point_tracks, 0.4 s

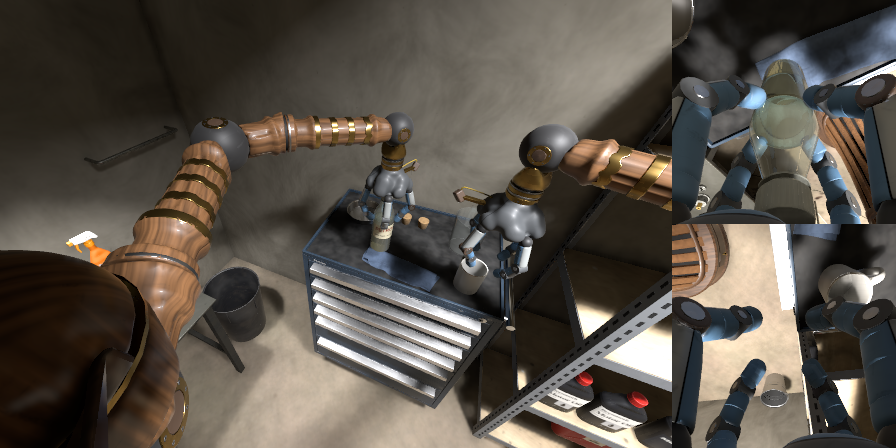R 369 82 653, 0 75 66, 98 -15 16, 64, tips 0 -42 179, 42 0 179, 0 42 179, -42 0 179. L 154 -24 857, 0 75 66, 99 9 -11, 58, tips 0 38 178, 38 0 178, 0 -39 178, -38 1 178. Camera 1698, 0 -76 -66
0: (507.2, 219.0, 0.574)
1: (471.2, 259.6, 0.646)
2: (501.6, 253.8, 0.660)
3: (0.000, -0.042, 0.179)
4: (0.042, 0.000, 0.179)
5: (0.000, 0.042, 0.179)
6: (-0.042, 0.000, 0.179)
10: (387.9, 183.6, 0.778)
11: (395.4, 216.6, 0.853)
12: (370.9, 214.5, 0.861)
13: (0.000, 0.038, 0.178)
14: (0.038, 0.000, 0.178)
15: (0.000, -0.039, 0.178)
16: (-0.038, 0.001, 0.178)

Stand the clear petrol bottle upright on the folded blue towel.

0: (507.4, 219.2, 0.574)
1: (471.4, 259.7, 0.646)
2: (501.8, 254.0, 0.659)
5: (-0.001, 0.042, 0.180)
10: (410.0, 195.0, 0.747)
11: (413.4, 228.1, 0.822)
12: (392.7, 226.2, 0.829)
13: (0.000, 0.026, 0.173)
14: (0.017, -0.001, 0.170)
15: (-0.001, -0.019, 0.169)
16: (-0.018, 0.000, 0.169)
